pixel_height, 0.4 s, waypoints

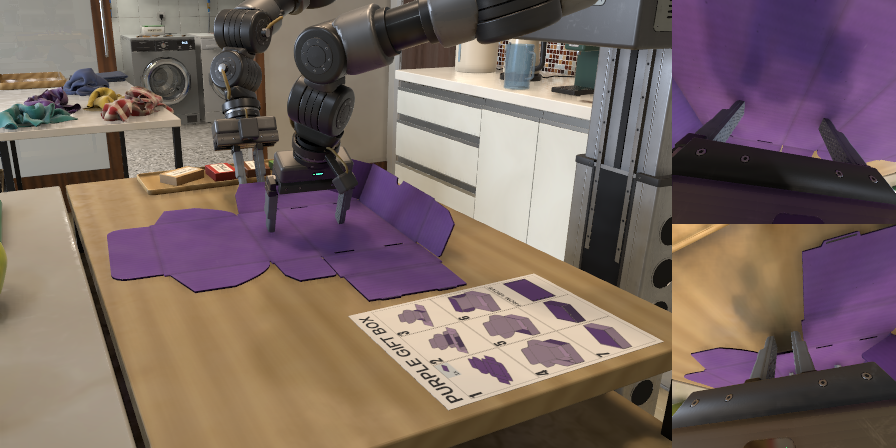R -150 322 1115, 15 90 -40, 94 0 35, 22. L -47 334 968, -13 93 36, -94 0 -34, 105. Base. Camera 351, 0 33 94, 100 0 0

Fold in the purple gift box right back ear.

R251184033500500500489 L307226004500499497500 B500500500
